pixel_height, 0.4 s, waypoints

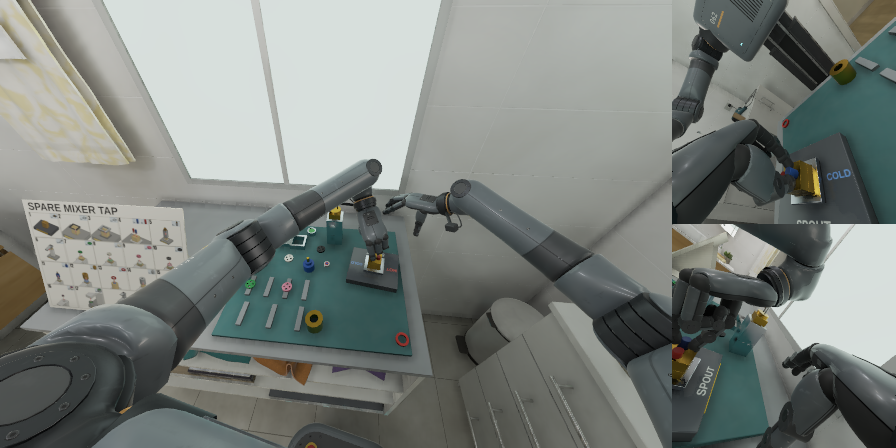R 213 485 542, -26 94 21, -73 -33 59, 96, tips 17 -13 122, 29 106 123, 6 107 125, -18 107 121. L 112 510 426, 26 96 -7, -19 12 98, 0, tips 16 -35 123, 24 -57 124, 6 -45 63, -14 -43 57. Base. Head 15 43. Camera 598, 0 68 74, 100 0 0

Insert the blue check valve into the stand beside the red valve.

R401220113500501500500t500500500i500500500m500500500r500500500 L373253088500500500504t500504500i500498500m500500500r500500500 B500500500
